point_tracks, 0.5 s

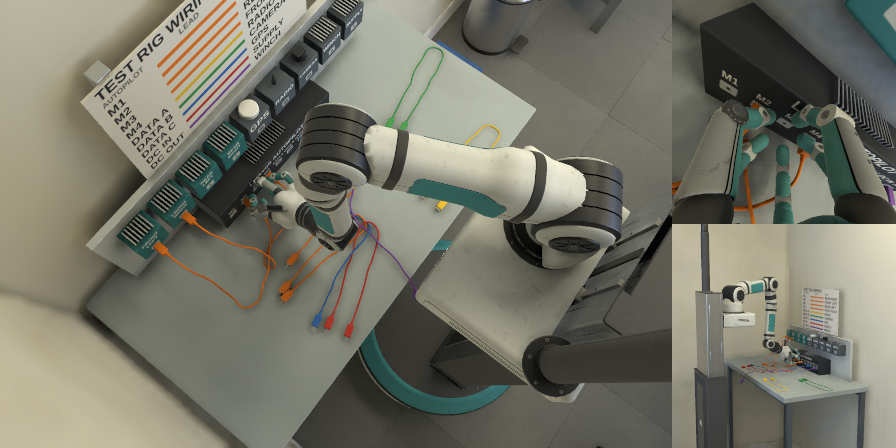R -170 -77 1292, -69 -36 63, 70 -55 45, 39, tips 0 -29 146, 25 -6 145, 13 22 146, -17 21 146, -27 -8 146. Base. Camera 2126, 2 -29 -96
0: (295.3, 207.8, 1.216)
1: (253.3, 197.0, 1.279)
2: (272.2, 184.1, 1.305)
3: (0.000, -0.029, 0.146)
4: (0.025, -0.006, 0.145)
5: (0.013, 0.022, 0.146)
6: (-0.017, 0.021, 0.146)
7: (-0.027, -0.008, 0.146)
base: (0.000, 0.000, 0.000)

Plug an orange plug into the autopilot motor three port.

0: (306.7, 211.9, 1.206)
1: (262.3, 204.8, 1.268)
2: (280.7, 189.7, 1.296)
3: (0.000, -0.028, 0.147)
4: (0.027, -0.008, 0.147)
5: (0.016, 0.023, 0.147)
6: (-0.017, 0.024, 0.147)
7: (-0.026, -0.009, 0.147)
